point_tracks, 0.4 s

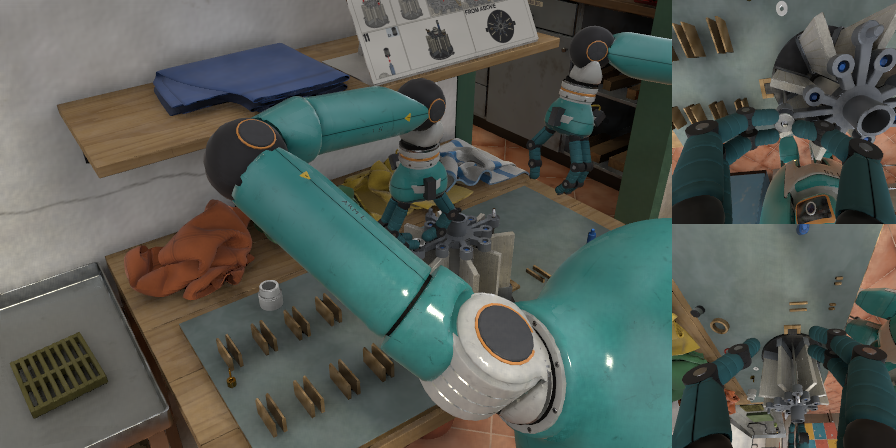R 391 -83 1143, -16 90 41, 51 43 -75, 53, tips 0 -36 145, 12 35 146, -12 35 146. L 131 31 1000, 6 85 53, 93 -24 27, 12, tips 0 17 130, 12 -13 131, -12 -12 131. Base. Camera 753, -6 -85 -53
0: (569.7, 113.7, 1.094)
1: (534.2, 170.3, 1.170)
2: (565.0, 185.3, 1.115)
3: (0.000, -0.036, 0.145)
4: (0.012, 0.035, 0.146)
5: (-0.012, 0.035, 0.146)
10: (417.9, 175.9, 0.937)
11: (426.1, 240.1, 1.004)
12: (408.2, 244.9, 0.996)
13: (0.000, 0.017, 0.130)
14: (0.012, -0.013, 0.131)
15: (-0.012, -0.012, 0.131)
base: (0.000, 0.000, 0.000)

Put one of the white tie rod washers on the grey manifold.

0: (569.7, 113.7, 1.094)
1: (534.1, 170.2, 1.170)
2: (565.1, 185.3, 1.115)
4: (0.012, 0.036, 0.146)
10: (417.9, 181.1, 0.941)
11: (422.8, 245.5, 1.007)
12: (411.6, 248.6, 1.002)
13: (0.000, 0.013, 0.128)
14: (0.012, -0.010, 0.129)
15: (-0.012, -0.009, 0.130)
